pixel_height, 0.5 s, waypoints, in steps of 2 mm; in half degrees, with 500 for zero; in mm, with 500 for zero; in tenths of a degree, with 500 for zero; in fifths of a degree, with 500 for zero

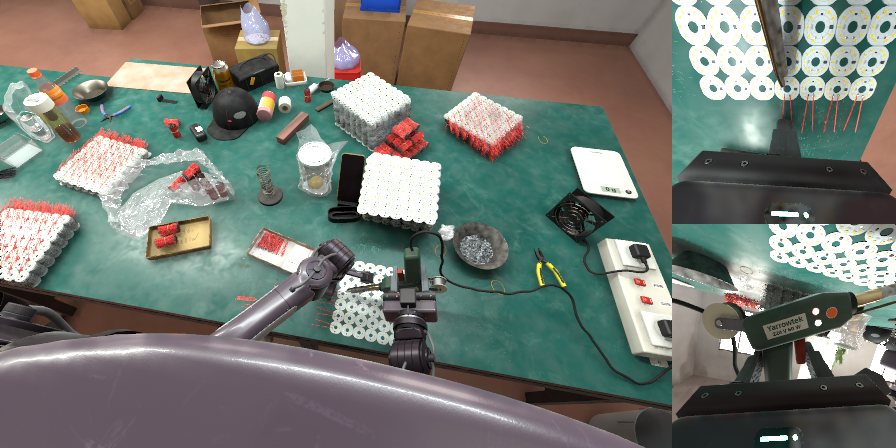R 176 676 286, 16 23 96, -95 30 9, 54. L -31 800 294, -15 99 5, -30 0 -96, 0. Base. Head 12 58. Camera 1567, 0 85 53, 100 0 0

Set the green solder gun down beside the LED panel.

R409271446500500500490 L323285386500500500500 B500500500 E500500
